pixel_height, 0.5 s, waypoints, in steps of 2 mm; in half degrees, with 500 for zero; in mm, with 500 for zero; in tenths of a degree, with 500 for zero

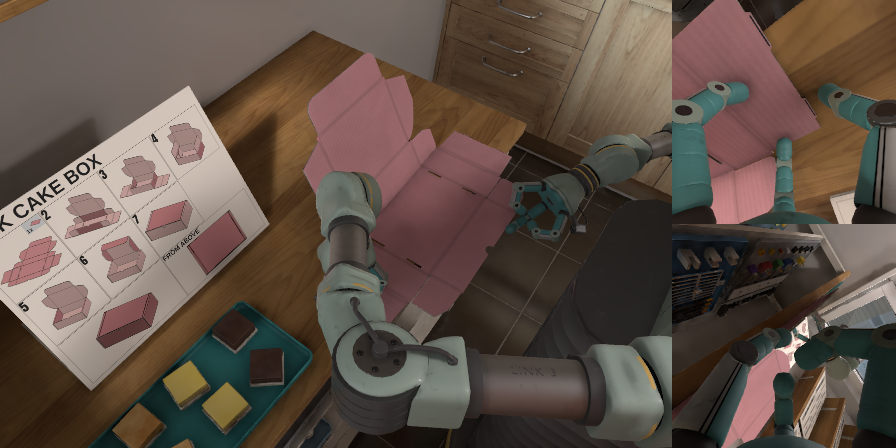R 354 821 644, -82 37 -43, -12 -85 -51, 9, tips 0 0 147, 16 9 109, -16 9 108. L 24 808 497, 0 100 0, -63 0 -78, 71, tips 0 44 147, 39 -22 147, -37 -21 146. Base. Camera 1686, 1 78 62, 100 -1 0

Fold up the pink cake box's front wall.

R511227432500499500499t500500501i500500500m499500500 L346279450500500501499t500500500i498502500m499499501 B500500500
